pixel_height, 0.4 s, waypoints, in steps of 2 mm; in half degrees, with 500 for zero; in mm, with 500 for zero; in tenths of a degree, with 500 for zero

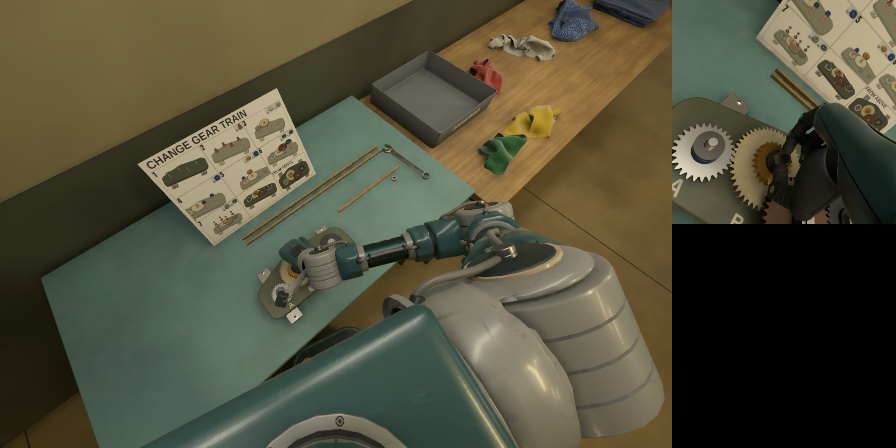R -112 702 217, -1 100 0, -71 0 70, 5, tips 18 32 107, 19 60 107, 6 45 63, -10 43 56, -22 42 51. Base. Camera 1616, 0 90 45, 100 0 0

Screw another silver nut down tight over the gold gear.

R296266456500500500501t500499500i500501500m500500500r500500500l500500500 B500500500
